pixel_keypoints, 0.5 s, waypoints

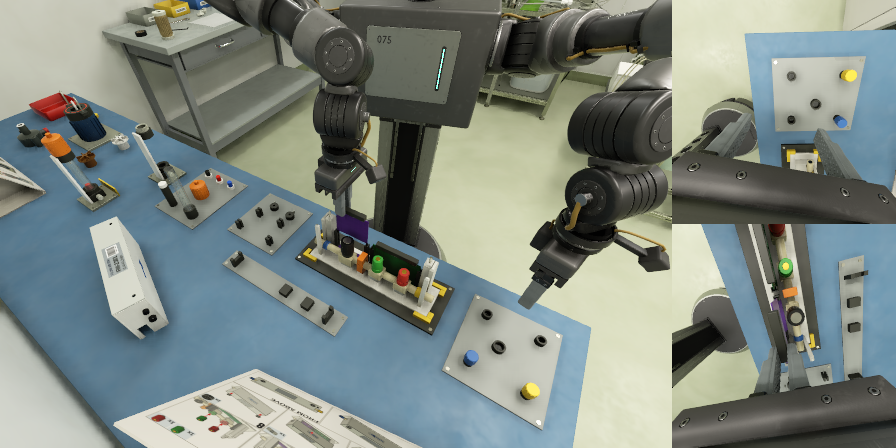R 15 -35 668, 4 68 73, -56 62 -55, 11. L 348 102 544, 4 68 73, -75 51 -43, 84. Base. Camera 623, -4 -68 -73

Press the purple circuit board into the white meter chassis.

R505432557509492545504500555 L738520500 B500500500
